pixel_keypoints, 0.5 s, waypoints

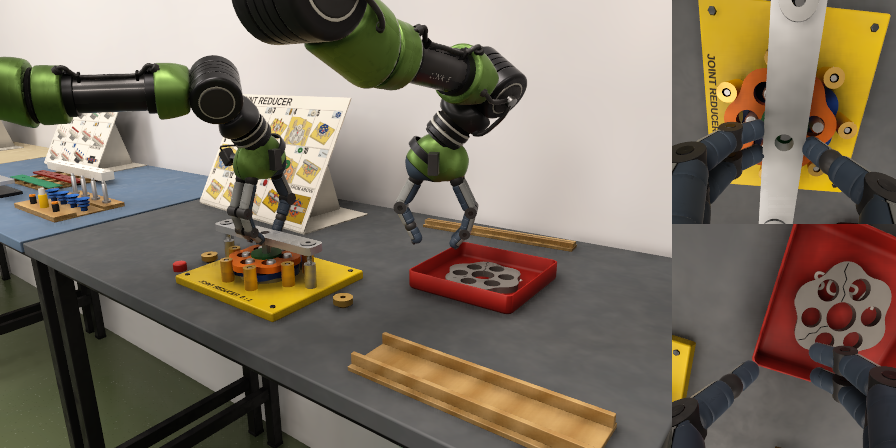R 152 16 857, 4 96 29, 96 5 -29, 42, tips 0 -30 146, 12 29 147, -12 29 147. L -112 10 901, 4 96 28, 67 -24 71, 29, tips 0 23 145, 12 -23 146, -12 -23 146. Base. Camera 1202, -4 -96 -29

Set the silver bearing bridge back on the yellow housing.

R599398500577513501621516499t500500500i500499499m500500500 L424403502438509496422517508t500490497i500511497m500510497 B500500500
